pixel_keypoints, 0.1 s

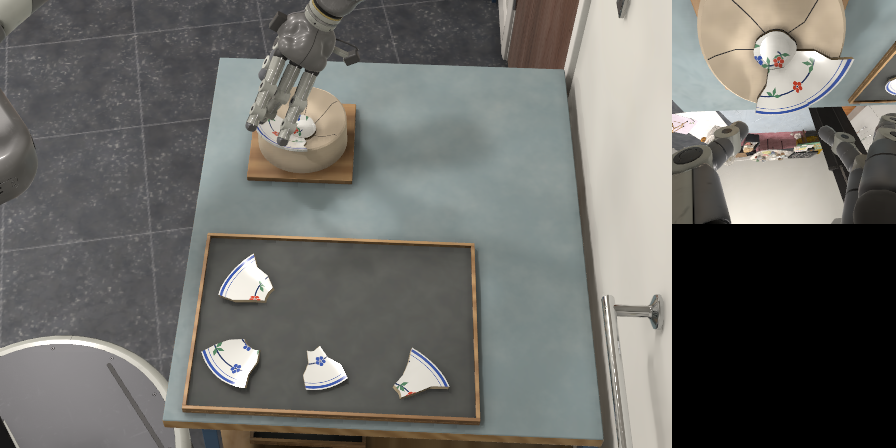R -122 -232 1965, -53 62 57, 2 69 -73, 97, tips 0 -61 176, 30 122 159, 0 59 178, -30 124 157. Base. Camera 2359, 0 -61 -79

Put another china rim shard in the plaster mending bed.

R465231499431276498429332500t500502500i500503497m500498500r500500500 B500500500
